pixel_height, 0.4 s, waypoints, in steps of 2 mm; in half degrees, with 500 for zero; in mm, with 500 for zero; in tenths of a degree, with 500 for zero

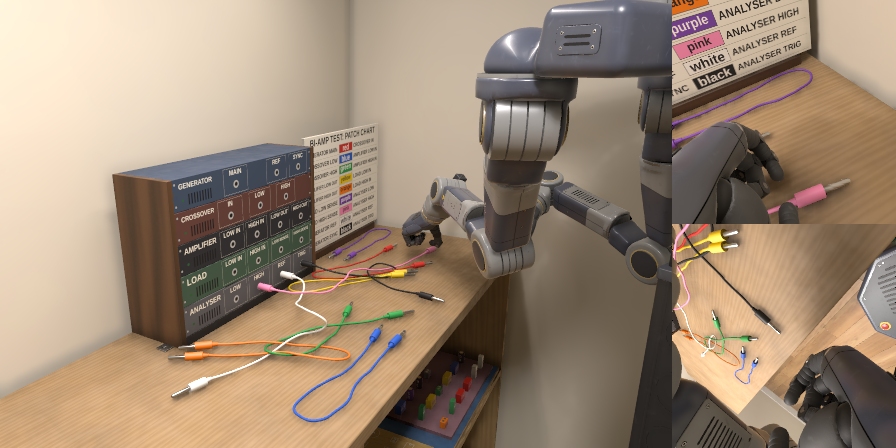R 336 338 1112, -63 -27 -73, -28 95 -12, 12, tips 17 28 107, 17 66 108, 6 44 75, -10 40 66, -21 39 60. L 238 465 1363, 29 90 33, 76 -1 -65, 11, tips 17 -28 106, 18 -66 108, 6 -44 74, -10 -40 66, -21 -39 60. Base. Camera 1311, 0 28 96, 100 1 0

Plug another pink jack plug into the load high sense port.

R492226486500500500500i500500500m500500500r500500500l500500500 L428252409500500500500t500500500i500500500m500500500r500500500l500500500 B500500500
